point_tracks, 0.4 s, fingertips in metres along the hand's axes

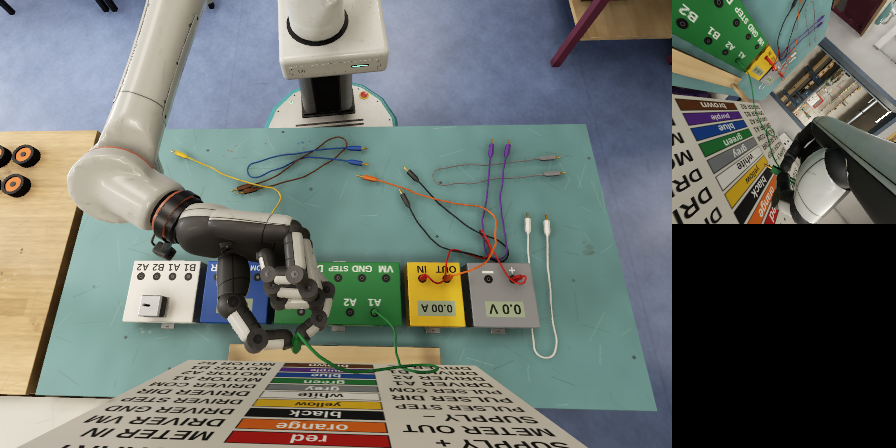R -42 139 393, 40 85 -34, 89 -28 36, 0, tips 25 54 155, 27 78 157, 10 64 89, -14 62 79, -31 59 72. Base. Camera 774, -5 -32 -95
0: (263.4, 252.1, 0.434)
1: (289.8, 348.4, 0.390)
2: (306.1, 341.3, 0.397)
3 thumb: (0.025, 0.054, 0.155)
4 index: (0.027, 0.078, 0.157)
5 middle: (0.010, 0.064, 0.089)
6 ring: (-0.014, 0.062, 0.079)
7 little: (-0.031, 0.059, 0.072)
base: (0.000, 0.000, 0.000)

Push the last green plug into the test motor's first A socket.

0: (229.2, 264.7, 0.467)
1: (233.7, 359.0, 0.419)
2: (250.4, 354.8, 0.424)
3 thumb: (0.026, 0.066, 0.149)
4 index: (0.028, 0.068, 0.152)
